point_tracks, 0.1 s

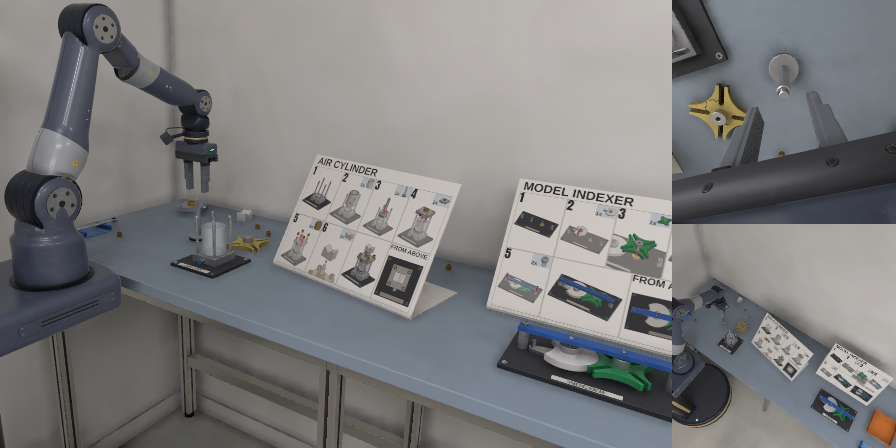R -376 -102 1517, -4 96 29, -85 -19 49, 45. Base. Camera 523, 5 -95 -30
0: (195.1, 141.3, 1.482)
1: (205.1, 187.3, 1.501)
2: (187.8, 183.6, 1.533)
base: (0.000, 0.000, 0.000)

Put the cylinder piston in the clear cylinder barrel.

0: (195.2, 141.9, 1.482)
1: (205.2, 187.9, 1.501)
2: (187.8, 184.1, 1.533)
